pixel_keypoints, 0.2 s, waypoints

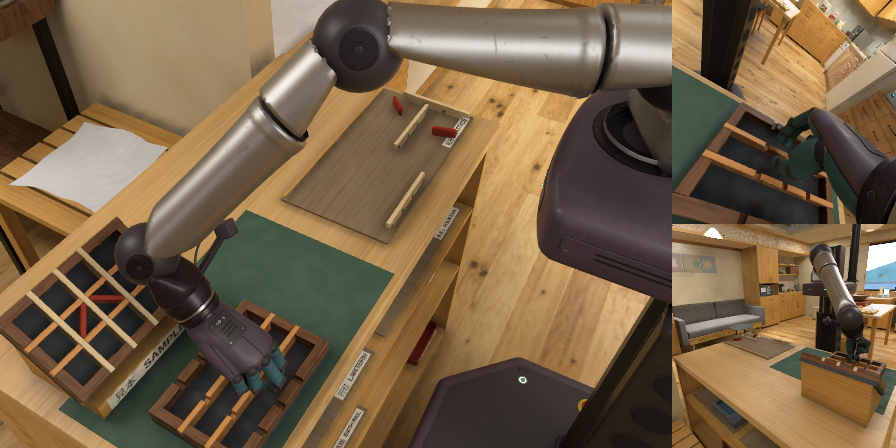R -105 205 865, 9 67 73, 83 36 -43, 20, tips 15 29 124, 24 64 126, 7 63 125, -10 41 65, -21 39 60. Base. Camera 810, 0 -69 -73

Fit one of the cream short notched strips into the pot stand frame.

R406641490414706490434723492t500501500i500501500m500500500r500499500l500500500 B500500500
